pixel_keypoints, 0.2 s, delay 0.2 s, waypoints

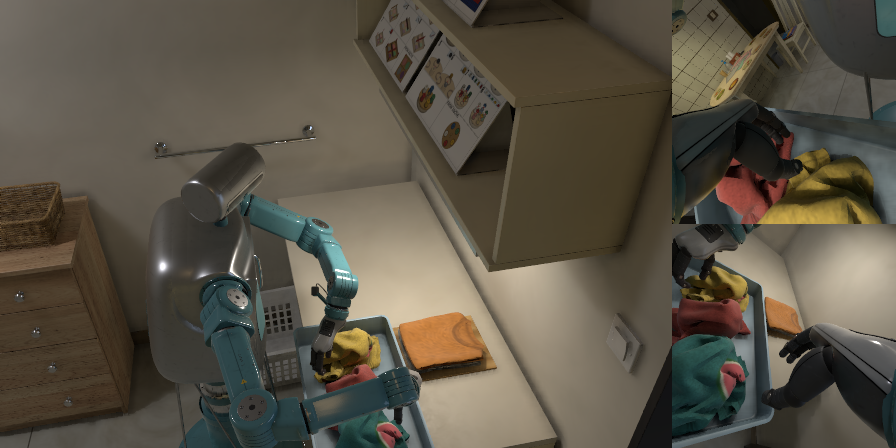R 157 416 1400, 3 80 60, 42 -55 72, 59, tips 15 10 125, 22 84 126, 4 84 126. L -33 372 1660, 3 80 60, 40 -56 72, 39, tips 15 -20 124, 21 -74 125, 4 -74 125. Base. Camera 1378, -3 -80 -60

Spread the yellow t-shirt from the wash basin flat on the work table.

R569718500560792498573749502t500500500i500500500m500500500 L486663509491698506483719510t500500500i500501500m499502500 B500500500
